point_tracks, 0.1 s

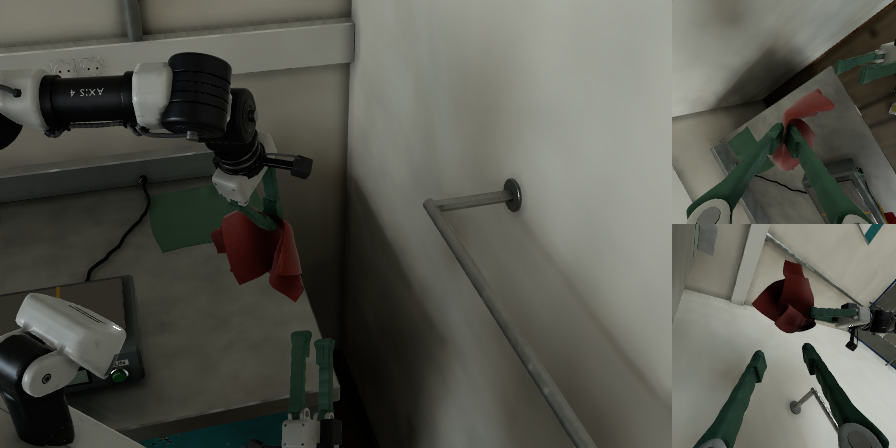R -36 190 1198, 1 -94 33, -47 -30 -83, 58. L -104 -10 1202, 18 53 83, -44 80 -41, 3. Camera 1878, 2 -80 -59
0: (310.5, 422.8, 1.158)
1: (324.1, 347.9, 1.230)
2: (299.4, 339.7, 1.166)
10: (247.8, 172.1, 1.102)
11: (265.1, 222.3, 1.197)
12: (272.0, 210.7, 1.206)

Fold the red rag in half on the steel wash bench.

0: (320.7, 426.2, 1.175)
1: (329.0, 348.1, 1.235)
2: (298.1, 347.4, 1.174)
10: (249.2, 172.5, 1.093)
11: (267.6, 224.4, 1.187)
12: (275.9, 211.9, 1.196)
